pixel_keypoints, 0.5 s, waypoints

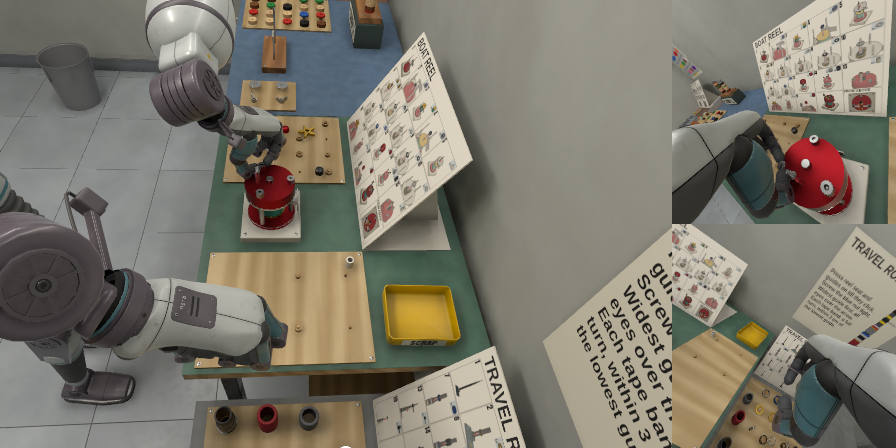R -125 155 504, -8 62 78, 100 0 10, 10, tips 24 37 133, 26 79 135, 9 55 92. L -155 -115 871, -8 62 78, -61 59 -54, 3, tips 24 -42 134, 26 -75 136, 9 -55 93. Base. Camera 728, 8 -62 -78

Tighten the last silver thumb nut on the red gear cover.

R379621500379693500409691501t500500500i500500500m500500500 L423344502422414509430415496t502488494i503513494m500500496 B500500500
